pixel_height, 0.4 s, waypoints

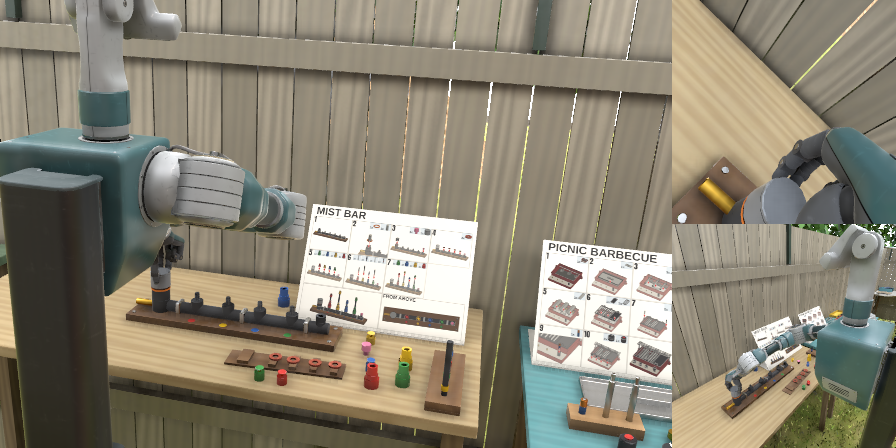R -396 633 1523, 0 100 0, 5 0 100, 39, tips 15 18 124, 24 72 125, 6 72 125, -10 43 56, -22 42 51. Base. Camera 745, 2 30 95, 100 -5 0

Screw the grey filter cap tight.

R159273112500536500486t501518497i499489498m500490497r500500500l501500500 B500500500
